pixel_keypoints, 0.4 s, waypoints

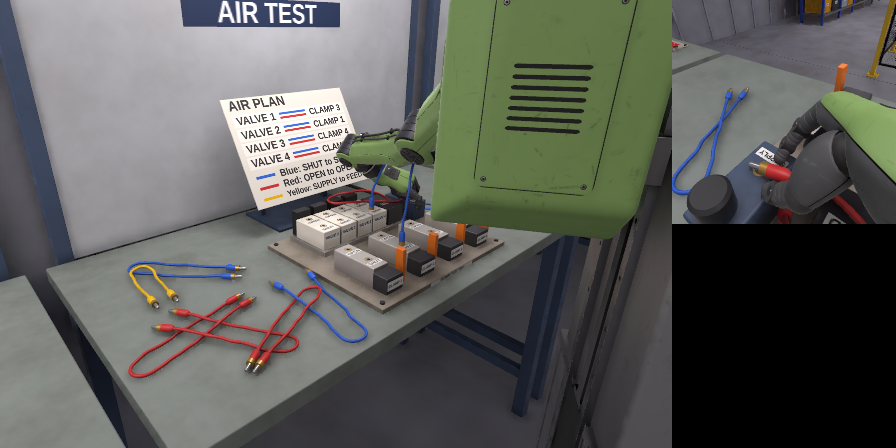R 195 -76 1283, 27 55 79, 90 15 -42, 5, tips 20 30 125, 21 66 125, 6 33 91, -13 91 121. Base. Camera 1361, 0 -92 -39

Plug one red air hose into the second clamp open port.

R561418501566458499571459502t504511499i500491500m500500500r500500500 B500500500
